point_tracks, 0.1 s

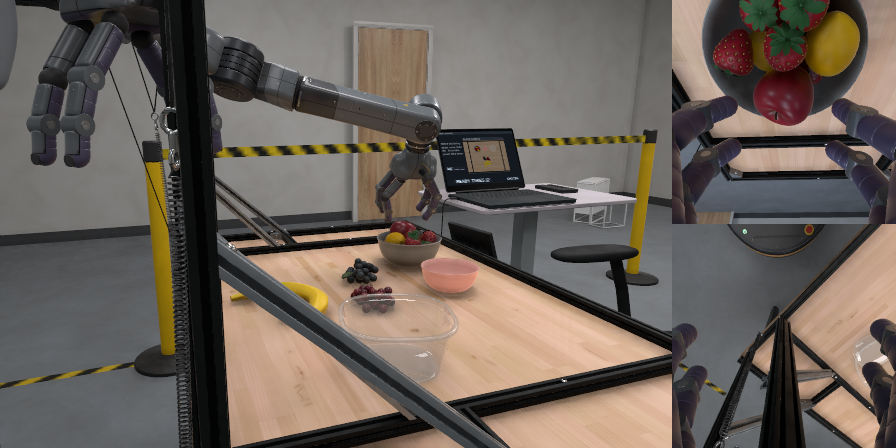R -201 -83 502, 1 98 21, 44 -20 87, 151, tips 22 -87 176, 22 87 176, -22 87 176, -22 -87 176. L 179 -34 1277, -9 83 55, -97 6 -24, 84, tips 22 52 176, 22 -51 176, -22 -51 176, -22 51 176. Camera 374, -1 -98 -22
0: (127.5, 17.0, 0.476)
1: (60.8, 146.9, 0.427)
2: (196.6, 138.3, 0.577)
3: (0.022, -0.087, 0.176)
4: (0.022, 0.087, 0.176)
5: (-0.022, 0.087, 0.176)
6: (-0.022, -0.087, 0.176)
10: (411.8, 168.9, 1.211)
11: (384.8, 210.9, 1.265)
12: (422.1, 209.0, 1.290)
13: (0.022, 0.052, 0.176)
14: (0.022, -0.051, 0.176)
15: (-0.022, -0.051, 0.176)
16: (-0.022, 0.051, 0.176)

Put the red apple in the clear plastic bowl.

0: (127.5, 17.1, 0.476)
1: (60.8, 147.1, 0.427)
2: (196.6, 138.4, 0.577)
10: (410.4, 176.1, 1.221)
11: (383.7, 217.5, 1.275)
12: (420.9, 215.3, 1.300)
14: (0.022, -0.052, 0.175)
15: (-0.022, -0.052, 0.175)
16: (-0.022, 0.052, 0.175)
